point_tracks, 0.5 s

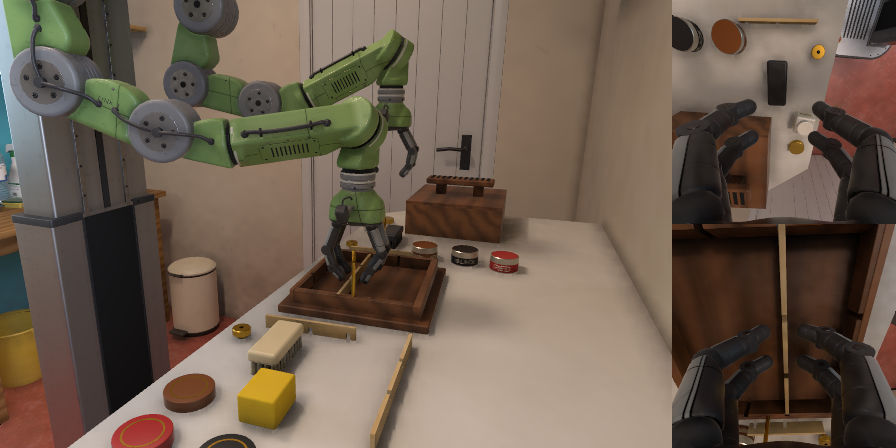R 36 83 830, -1 97 26, -95 -9 31, 25, tips 19 -21 147, 18 21 146, -18 21 147, -18 -21 146. L 121 -125 1076, 0 97 26, -95 -9 30, 55, tips 18 36 147, 18 -36 146, -18 -36 146, -18 35 147. Base. Camera 333, 0 -97 -26
0: (356.3, 204.0, 0.799)
1: (367.5, 271.7, 0.823)
2: (342.9, 268.7, 0.837)
3: (0.019, -0.021, 0.147)
4: (0.018, 0.021, 0.146)
5: (-0.018, 0.021, 0.147)
6: (-0.018, -0.021, 0.146)
10: (389.5, 114.7, 1.045)
11: (371.8, 167.5, 1.088)
12: (404.0, 169.2, 1.065)
13: (0.018, 0.036, 0.147)
14: (0.018, -0.036, 0.146)
15: (-0.018, -0.036, 0.146)
16: (-0.018, 0.035, 0.147)
base: (0.000, 0.000, 0.000)

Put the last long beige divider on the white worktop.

0: (356.4, 206.4, 0.800)
1: (366.6, 273.7, 0.825)
2: (344.3, 271.0, 0.838)
3: (0.019, -0.017, 0.147)
4: (0.018, 0.018, 0.146)
5: (-0.018, 0.017, 0.147)
6: (-0.018, -0.018, 0.146)
10: (389.4, 114.7, 1.045)
11: (371.7, 167.6, 1.088)
12: (404.1, 169.2, 1.065)
15: (-0.018, -0.035, 0.146)
16: (-0.018, 0.036, 0.147)
